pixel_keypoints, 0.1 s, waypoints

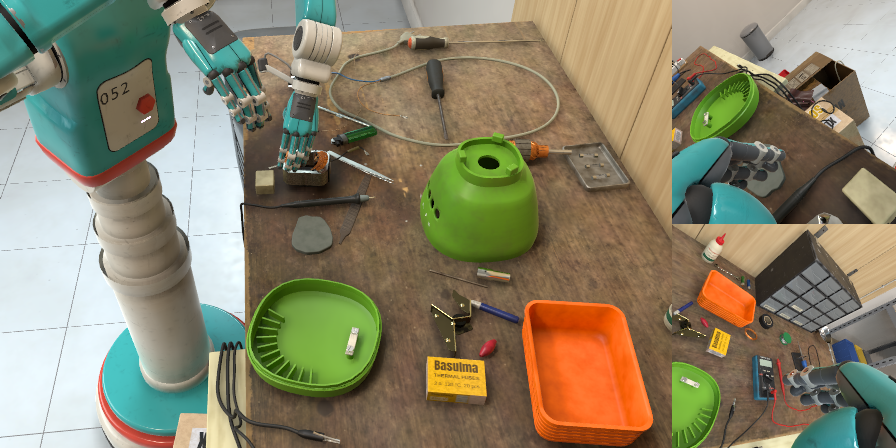R -100 -122 656, 0 70 71, 78 45 -44, 63, tips 10 -8 81, 14 69 82, 3 70 83, -8 70 80, -19 69 68. L -78 -118 1015, -28 61 75, 3 -77 64, 63, tips 10 8 81, 14 -69 82, 3 -70 83, -8 -70 80, -19 -69 68. Camera 728, -1 -70 -71

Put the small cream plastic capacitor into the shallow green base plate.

R384147499370294500430340500 L454311517440372515430424513
